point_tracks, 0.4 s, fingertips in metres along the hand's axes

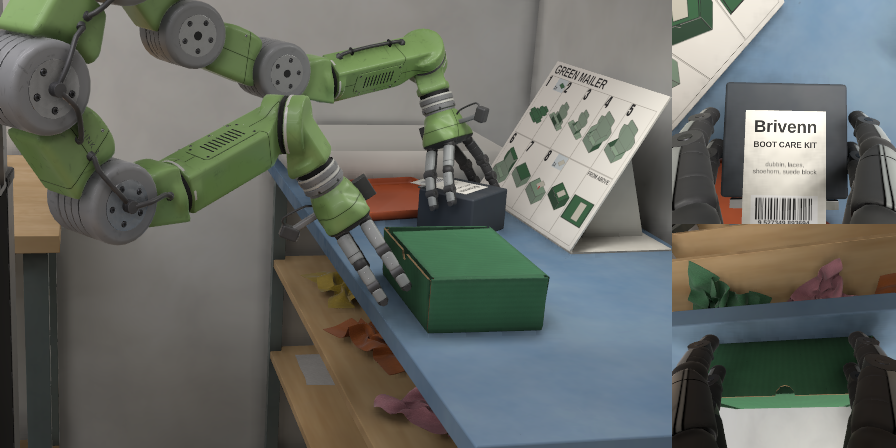R 65 67 1574, 52 80 30, -14 -27 95, 126, tips 19 -74 147, 18 74 147, -18 74 147, -18 -74 147. L 225 -53 1958, 29 96 1, -60 19 -77, 126, tips 18 74 147, 18 -74 147, -18 -74 146, -18 75 146. Base. Camera 531, 5 -96 -27
0: (336.5, 202.5, 1.538)
1: (390.8, 287.9, 1.505)
2: (372.3, 255.3, 1.644)
3 thumb: (0.019, -0.074, 0.147)
4 index: (0.018, 0.074, 0.147)
5 middle: (-0.018, 0.074, 0.147)
6 ring: (-0.018, -0.074, 0.147)
10: (443.8, 127.1, 1.957)
11: (441.7, 200.2, 1.902)
12: (484.8, 185.9, 2.015)
13 thumb: (0.018, 0.074, 0.147)
14 index: (0.018, -0.074, 0.147)
15 middle: (-0.018, -0.074, 0.146)
16 ring: (-0.018, 0.075, 0.146)
base: (0.000, 0.000, 0.000)

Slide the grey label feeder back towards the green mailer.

0: (326.0, 197.1, 1.534)
1: (380.3, 282.6, 1.501)
2: (362.8, 250.3, 1.640)
10: (443.6, 127.6, 1.957)
11: (441.6, 200.7, 1.902)
12: (484.7, 186.2, 2.015)
16 ring: (-0.018, 0.074, 0.147)
